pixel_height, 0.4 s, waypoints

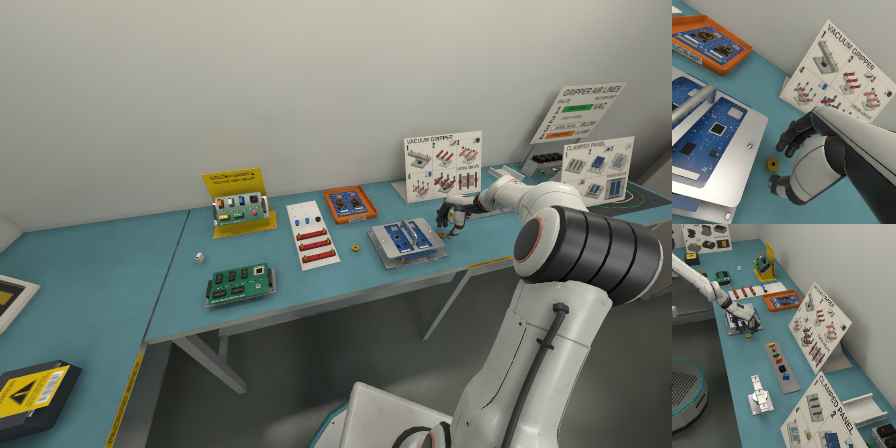R 441 613 649, 0 100 0, -8 0 100, 44, tips 21 34 177, 34 99 178, 9 99 178, -14 57 94, -30 56 84. Base. Head 18 42. Camera 667, 0 67 74, 100 0 0

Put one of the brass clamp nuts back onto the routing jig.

R442233019500500500501t500500500i500500500m500500500r500500500l500500500 B500500500
